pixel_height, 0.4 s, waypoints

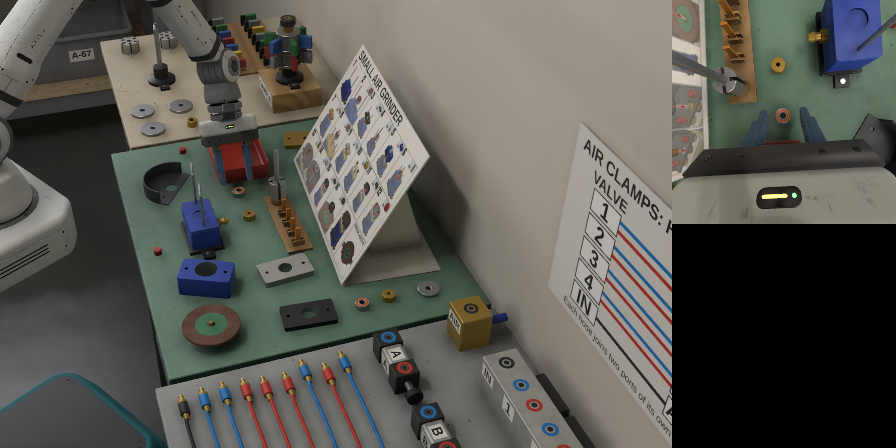R -197 1082 1535, 14 91 -40, -95 1 -32, 44. Base. Camera 1128, 0 62 79, 100 -1 0

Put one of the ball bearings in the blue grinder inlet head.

R237185021500499500500 B500500500
